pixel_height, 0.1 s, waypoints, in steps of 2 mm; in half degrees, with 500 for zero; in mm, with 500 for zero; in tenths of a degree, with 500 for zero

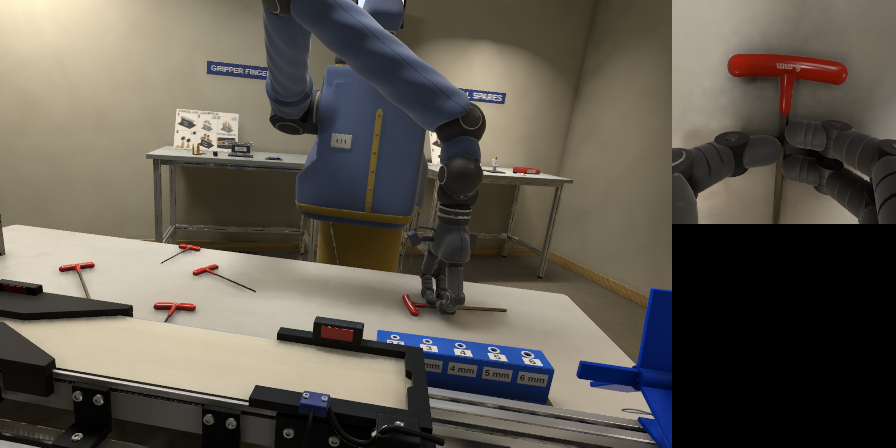R 235 345 745, 0 100 0, -9 0 100, 0, tips 0 -13 158, 15 10 160, -15 9 160. Base. Camera 1087, 2 25 97, 100 -8 0

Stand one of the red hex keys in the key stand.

R440303376500500500501t500503498i500497499m500497499 B500500500
